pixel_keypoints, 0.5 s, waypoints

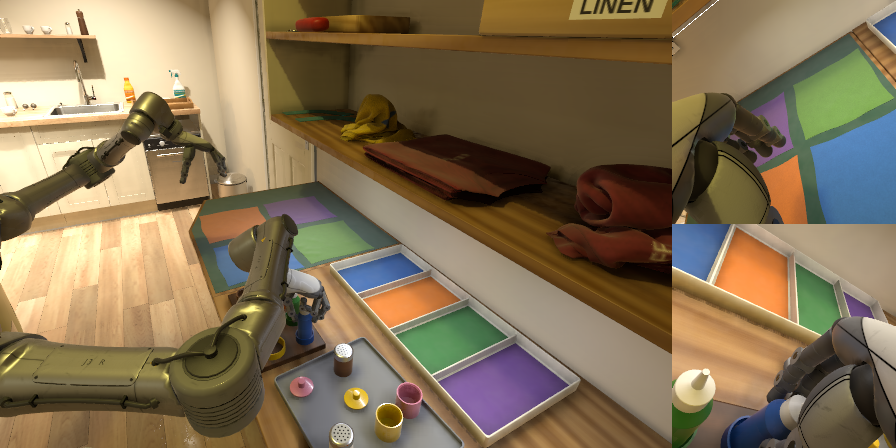R -74 220 888, -2 89 46, 99 -5 14, 28, tips 15 26 134, 26 69 136, 7 71 135, -11 47 60. L -406 -146 1128, -2 89 46, -78 27 -56, 104, tips 9 10 133, 25 -112 135, 7 -113 135, -11 -113 131. Base. Camera 699, 2 -89 -46

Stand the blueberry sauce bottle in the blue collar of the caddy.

R468575502462638503476636501t497521495i498490497m500491497r500499500 L362370500347434500387422500
